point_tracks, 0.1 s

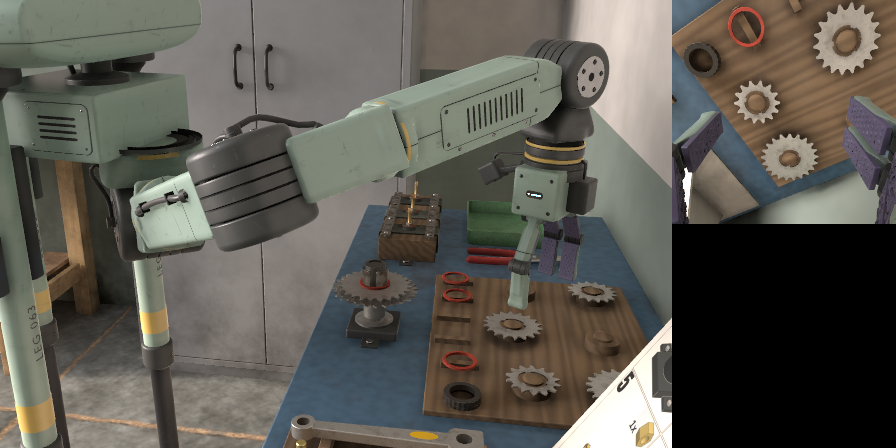R 240 71 806, 0 94 34, 63 -26 73, 99. Base. Camera 459, 0 -94 -34
0: (549.2, 185.6, 0.765)
1: (515.8, 300.3, 0.763)
2: (557.7, 267.4, 0.849)
base: (0.000, 0.000, 0.000)

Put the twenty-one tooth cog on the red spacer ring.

0: (585.2, 195.1, 0.745)
1: (546.9, 311.6, 0.745)
2: (596.4, 279.7, 0.824)
